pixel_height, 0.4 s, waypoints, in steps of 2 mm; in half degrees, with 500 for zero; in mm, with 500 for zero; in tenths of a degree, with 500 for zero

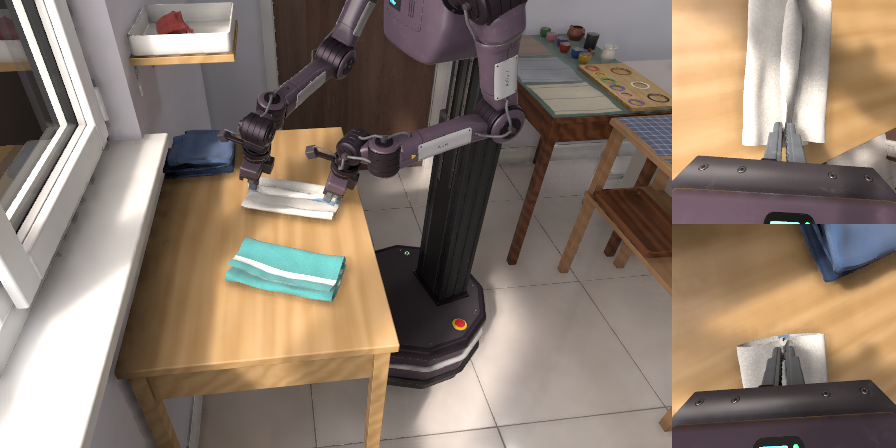R -215 768 1103, -17 94 30, 24 -26 94, 5. L -16 770 1051, -30 90 32, 24 -26 94, 5. Base. Camera 1577, 0 64 77, 100 0 0

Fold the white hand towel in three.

R253184403500500500502 L327197402500500500501 B500500500
